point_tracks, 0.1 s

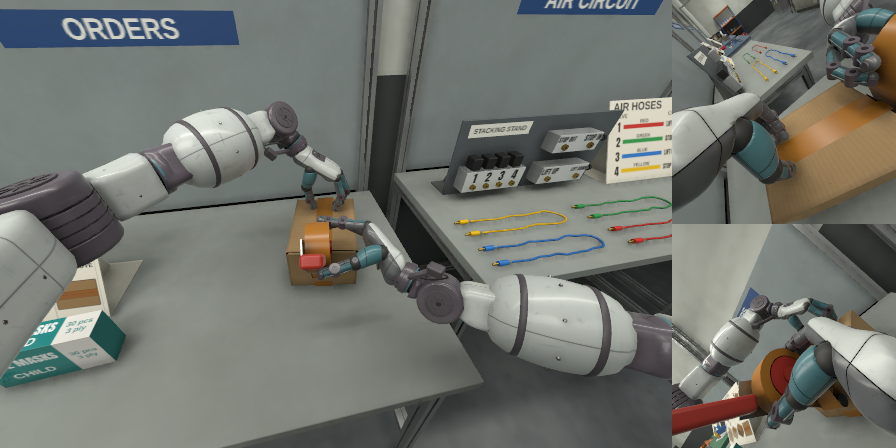R -22 42 559, -100 2 -2, -3 -76 65, 106, tips 16 -10 152, 30 119 157, 6 114 155. L -33 -58 762, 0 79 61, -100 -1 1, 42, tips 21 -27 153, 30 -88 155, 6 -89 154. Base. Head 0 38. Camera 567, 0 -79 -61
0: (380.4, 241.7, 0.562)
1: (324.6, 268.4, 0.518)
2: (324.5, 220.5, 0.600)
3: (0.016, -0.010, 0.152)
4: (0.030, 0.119, 0.157)
5: (0.006, 0.114, 0.155)
10: (322.7, 164.9, 0.688)
11: (313.2, 202.9, 0.762)
12: (334.4, 203.1, 0.761)
13: (0.021, -0.027, 0.153)
14: (0.030, -0.088, 0.155)
15: (0.006, -0.089, 0.154)
base: (0.000, 0.000, 0.000)
head: (-0.002, 0.663)

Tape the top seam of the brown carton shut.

0: (380.5, 239.9, 0.564)
1: (324.8, 262.7, 0.525)
2: (325.0, 221.8, 0.599)
3: (0.019, 0.021, 0.157)
4: (0.029, 0.109, 0.157)
5: (0.007, 0.104, 0.155)
10: (323.4, 169.1, 0.695)
11: (312.7, 206.2, 0.769)
12: (334.5, 206.7, 0.769)
14: (0.030, -0.093, 0.156)
head: (0.000, 0.663)
